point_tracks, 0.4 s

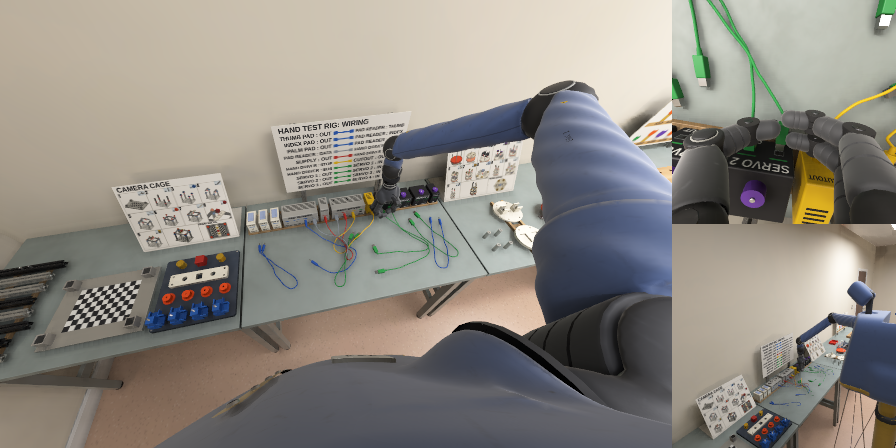R 238 -50 1097, 6 64 77, -95 27 -16, 3, tips 0 -16 160, 15 6 158, -15 13 161. Base. Head -12 52. Camera 883, 0 -61 -79
0: (386.6, 194.8, 1.004)
1: (385.8, 212.2, 1.098)
2: (381.5, 213.5, 1.095)
3: (0.000, -0.016, 0.160)
4: (0.015, 0.006, 0.158)
5: (-0.015, 0.013, 0.161)
base: (0.000, 0.000, 0.000)
head: (-0.208, 0.907)

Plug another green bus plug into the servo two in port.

0: (386.7, 194.3, 1.002)
1: (385.6, 211.8, 1.096)
2: (381.8, 212.9, 1.093)
3: (0.000, -0.010, 0.156)
4: (0.015, 0.007, 0.157)
5: (-0.015, 0.003, 0.155)
